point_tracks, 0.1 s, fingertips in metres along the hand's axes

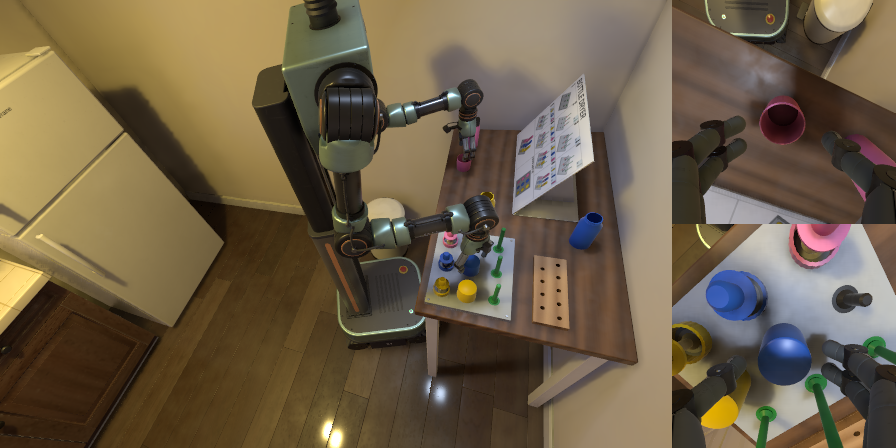R 408 109 988, 23 57 79, 78 -60 20, 69, tips 0 -44 145, 12 43 146, -12 43 146. L 489 -282 1243, 23 60 77, -3 -78 62, 70, tips 0 44 146, 12 -43 147, -12 -43 147. Base. Camera 994, -23 -60 -77
0: (474.3, 237.9, 0.893)
1: (460.0, 268.5, 0.979)
2: (480.4, 250.2, 0.997)
3 thumb: (0.000, -0.044, 0.145)
4 index: (0.012, 0.043, 0.146)
5 middle: (-0.012, 0.043, 0.146)
10: (466.0, 122.3, 1.151)
11: (460.4, 141.3, 1.271)
12: (466.9, 156.4, 1.215)
13 thumb: (0.000, 0.044, 0.146)
14 index: (0.012, -0.043, 0.147)
15 middle: (-0.012, -0.043, 0.147)
base: (0.000, 0.000, 0.000)

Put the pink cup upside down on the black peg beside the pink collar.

0: (475.1, 234.5, 0.880)
1: (460.4, 265.8, 0.965)
2: (481.2, 247.3, 0.983)
4 index: (0.012, 0.043, 0.147)
10: (465.6, 126.2, 1.163)
11: (460.3, 144.5, 1.283)
12: (466.6, 159.8, 1.227)
15 middle: (-0.012, -0.044, 0.147)
